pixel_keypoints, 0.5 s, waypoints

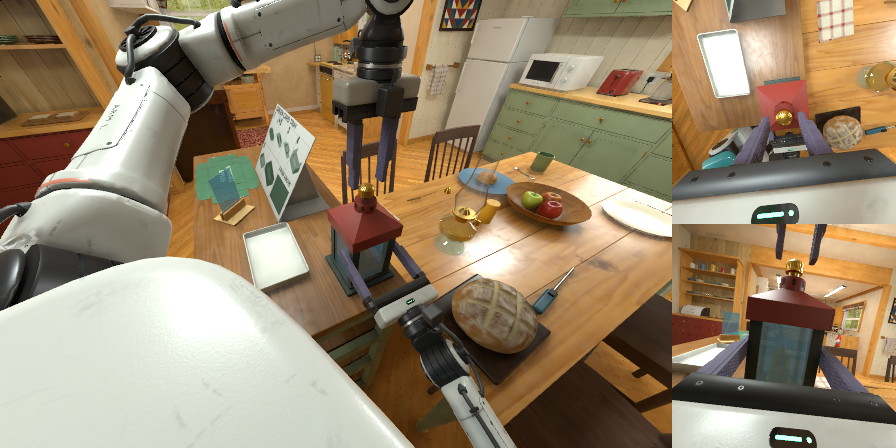R 75 55 528, -43 -71 55, 90 -29 33, 112. L 61 -90 436, 0 75 66, 89 -30 34, 52. Base. Head 45 41. Camera 500, 0 -75 -66

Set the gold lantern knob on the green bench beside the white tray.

R560600500507546502552521498 L536357551544442540514455543 B500500500 E500500
